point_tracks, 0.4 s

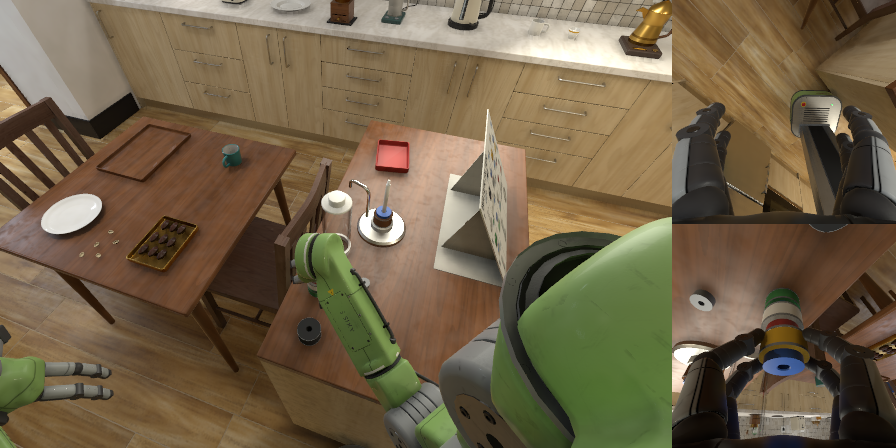R -48 114 820, -9 23 97, -98 15 -12, 40, tips 19 -28 146, 18 28 146, -18 28 146, -18 -29 146. L -452 292 530, 0 64 77, 88 -36 30, 126, tips 18 74 147, 18 -74 147, -18 -74 147, -18 74 147. Base. Head -28 50. Camera 796, 0 -64 -77
0: (317.0, 263.7, 0.704)
1: (327.3, 267.2, 0.824)
2: (303.4, 271.2, 0.816)
3: (0.019, -0.028, 0.146)
4: (0.018, 0.028, 0.146)
5: (-0.018, 0.028, 0.146)
6: (-0.018, -0.029, 0.146)
10: (-6.8, 385.7, 0.438)
11: (102.4, 382.7, 0.552)
12: (-2.1, 430.9, 0.508)
13: (0.018, 0.074, 0.147)
14: (0.018, -0.074, 0.147)
15: (-0.018, -0.074, 0.147)
16: (-0.018, 0.074, 0.147)
base: (0.000, 0.000, 0.000)
head: (-0.489, 0.871)

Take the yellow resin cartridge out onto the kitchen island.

0: (317.1, 264.7, 0.706)
1: (325.9, 268.2, 0.825)
2: (304.9, 271.7, 0.819)
3: (0.019, -0.027, 0.146)
4: (0.018, 0.026, 0.146)
5: (-0.018, 0.027, 0.145)
6: (-0.018, -0.027, 0.145)
10: (-6.8, 385.7, 0.438)
11: (102.4, 382.8, 0.552)
12: (-2.1, 430.9, 0.508)
head: (-0.487, 0.871)
